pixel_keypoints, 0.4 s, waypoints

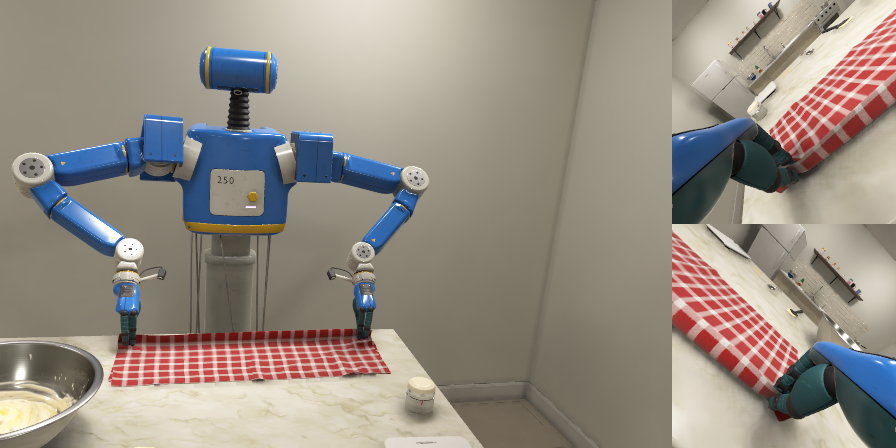R -510 287 1406, -5 99 11, 24 11 -96, 0, tips 15 36 125, 21 49 125, 6 48 125. L 70 301 1547, -5 99 9, -23 -10 97, 0, tips 15 -39 125, 22 -49 125, 8 -49 125. Base. Camera 672, 8 -97 -23

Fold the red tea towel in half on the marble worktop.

R295602501295671502294674502t505538481i496475487m499490494 L527599502524662502526666502t504463481i495524486m497511493 B500500500
